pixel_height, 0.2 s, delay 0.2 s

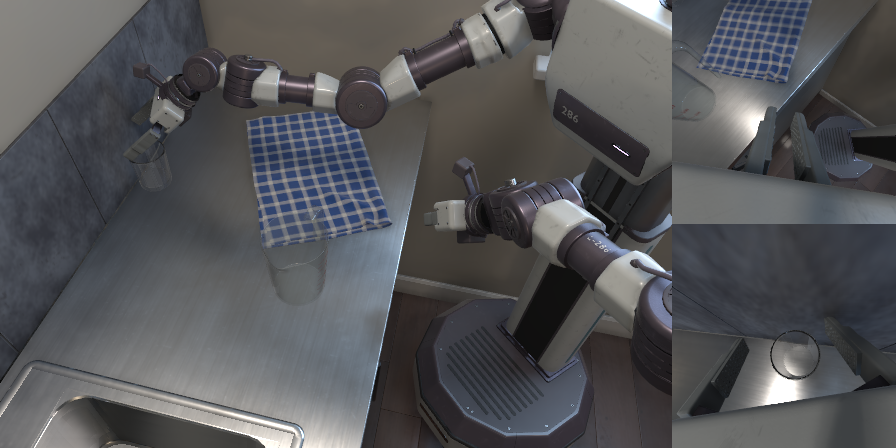R -419 729 857, -76 64 -9, -10 1 99, 104. L 176 737 633, -38 74 56, 92 27 27, 20. Camera 869, 0 76 64, 100 0 0

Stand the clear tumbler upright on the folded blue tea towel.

R137139125500514500500 L431219131500500500500
